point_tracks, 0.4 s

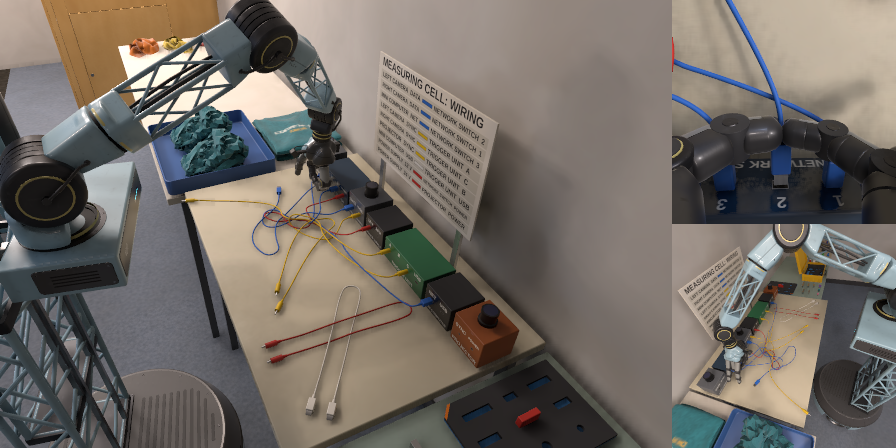R -65 -131 1575, -12 77 63, -40 -62 68, 0, tips 0 -13 158, 30 95 176, 0 8 160, -30 103 173. Base. Camera 909, 1 -79 -62
0: (318.9, 152.6, 1.499)
1: (316.6, 185.3, 1.568)
2: (314.3, 181.9, 1.582)
3: (0.000, -0.013, 0.158)
4: (0.030, 0.095, 0.176)
5: (0.000, 0.008, 0.160)
6: (-0.030, 0.103, 0.173)
base: (0.000, 0.000, 0.000)

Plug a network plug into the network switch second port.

0: (320.8, 152.0, 1.501)
1: (318.4, 184.6, 1.570)
2: (316.0, 181.3, 1.584)
3: (0.000, -0.006, 0.154)
4: (0.030, 0.094, 0.176)
5: (0.000, -0.003, 0.154)
6: (-0.030, 0.108, 0.171)
